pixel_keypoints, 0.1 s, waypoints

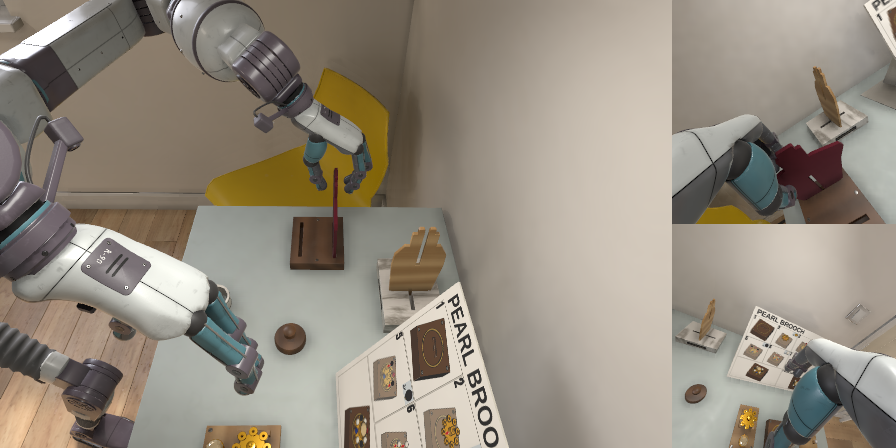R -155 126 442, -2 68 73, 96 22 -18, 119, tips 21 -13 152, 30 130 154, 6 130 155. L -1 -81 836, -3 68 73, -100 -1 -3, 32, tips 22 -32 153, 30 -85 154, 6 -84 154. Camera 710, 2 -68 -73

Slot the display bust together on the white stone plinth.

L500359500487436500510437500t500497500i500504500m500505500
